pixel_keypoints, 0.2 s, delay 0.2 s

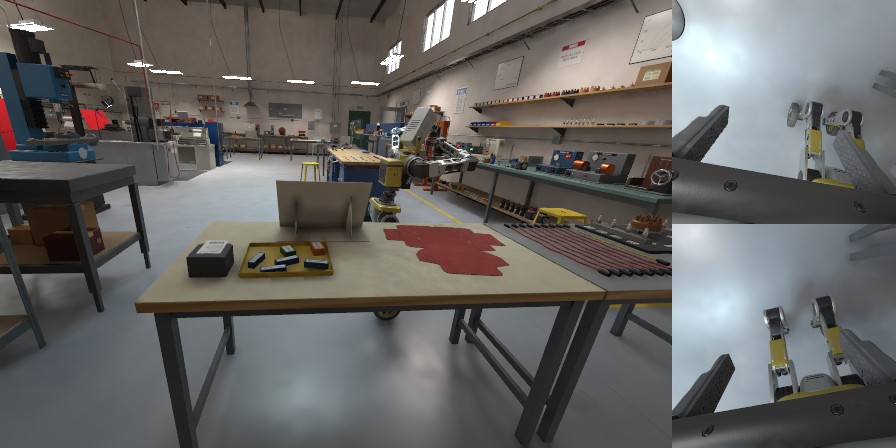R 695 -353 1955, -5 95 32, 14 33 -94, 110. L 748 -548 2226, -5 95 32, 14 33 -93, 110. Base. Camera 485, 5 -95 -32

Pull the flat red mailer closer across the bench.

R601397500 L595373500 B585500500
